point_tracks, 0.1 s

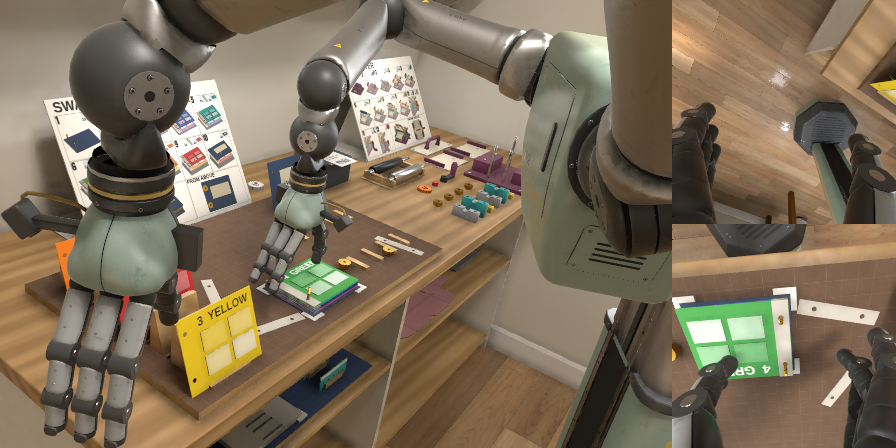R -68 71 1045, -14 89 42, -59 27 -76, 100, tips 0 -57 147, 23 85 141, 0 61 148, -23 81 145. L -170 113 506, -14 89 43, 16 -41 90, 126, tips 0 76 145, 23 -74 147, 0 -74 147, -23 -74 147. Base. Camera 610, 14 -89 -43
0: (304.0, 200.7, 0.994)
1: (316.9, 253.3, 1.091)
2: (272.2, 275.7, 0.999)
3: (0.000, -0.057, 0.147)
4: (0.023, 0.085, 0.141)
5: (0.000, 0.061, 0.148)
6: (-0.023, 0.081, 0.145)
10: (131.1, 230.2, 0.455)
11: (167.3, 310.8, 0.572)
12: (84.8, 418.7, 0.441)
13: (0.000, 0.076, 0.145)
14: (0.023, -0.074, 0.147)
15: (0.000, -0.074, 0.147)
16: (-0.023, -0.074, 0.147)
base: (0.000, 0.000, 0.000)

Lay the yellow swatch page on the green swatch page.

0: (304.1, 200.7, 0.994)
1: (321.2, 251.2, 1.100)
2: (267.0, 278.4, 0.989)
3: (0.000, -0.076, 0.145)
4: (0.023, 0.074, 0.146)
5: (0.000, 0.074, 0.147)
6: (-0.023, 0.074, 0.146)
10: (130.9, 230.3, 0.455)
11: (167.3, 310.9, 0.572)
12: (84.9, 418.8, 0.441)
